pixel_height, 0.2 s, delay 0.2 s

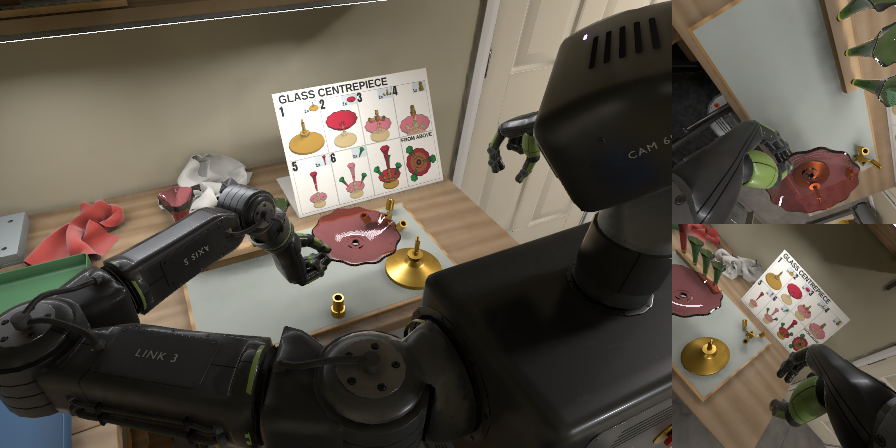R 330 468 730, 0 100 -1, -61 0 79, 32, tips 15 23 125, 23 70 125, 6 70 125, -10 40 66, -21 39 59. L -20 557 600, 75 37 55, 30 -93 22, 0, tips 16 -46 122, 23 -60 124, 7 -61 124, -10 -43 56, -22 -41 51. Base. Camera 700, 0 63 77, 100 0 0

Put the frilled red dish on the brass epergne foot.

R509169232500500500499t500500500i500500500m500500500r500500500l501500499 L374234158500501499500t503473484i498513494m499513493r500501500l501500500 B500500500
